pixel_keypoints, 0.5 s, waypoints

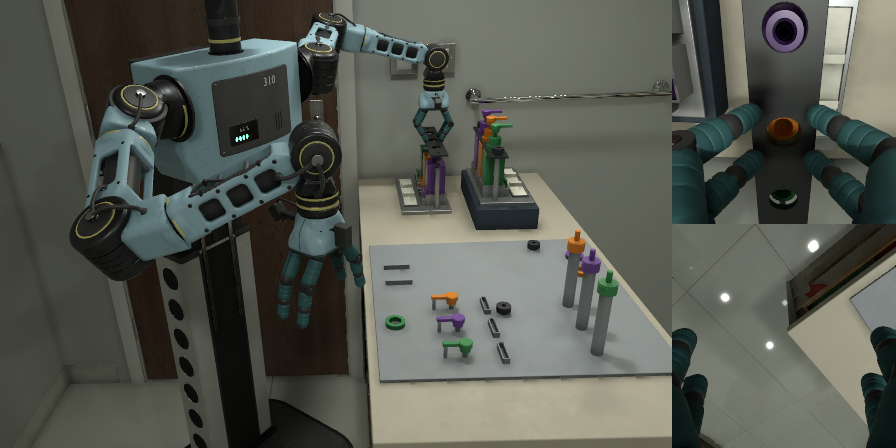R -19 102 896, 4 90 43, 63 -36 69, 112, tips 19 -66 131, 19 66 131, -19 66 131, -19 -66 131. L 278 -254 1762, 4 91 42, -100 4 3, 28, tips 18 22 130, 19 -22 131, -19 -22 130, -19 22 130. Base. Camera 720, -4 -90 -43

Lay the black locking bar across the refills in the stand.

R482492500456633500513575500 L596307502590368502600368502t500492498i500514496m500513496r500487496 B500500500
